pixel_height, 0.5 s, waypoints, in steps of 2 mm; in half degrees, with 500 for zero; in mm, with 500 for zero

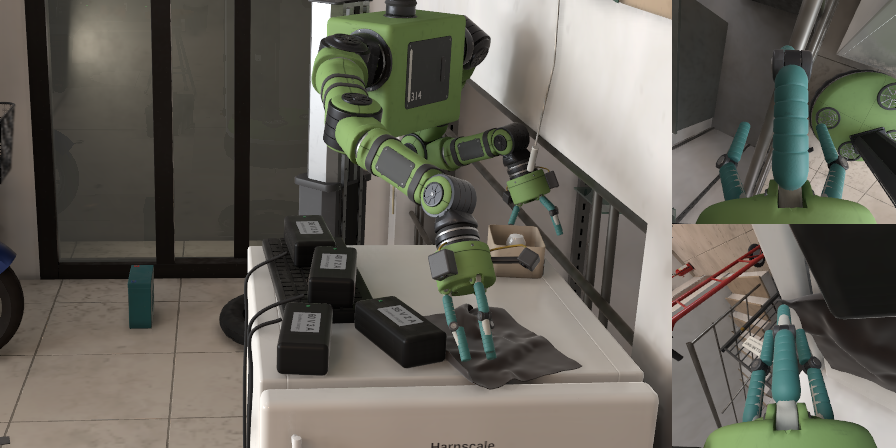R 218 616 1370, 18 75 -64, -29 66 69, 32. L 480 737 2229, 37 88 -30, -63 0 -78, 102. Camera 1513, 1 31 95, 100 -3 0

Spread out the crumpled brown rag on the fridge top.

R474291478506492507513 L547237388
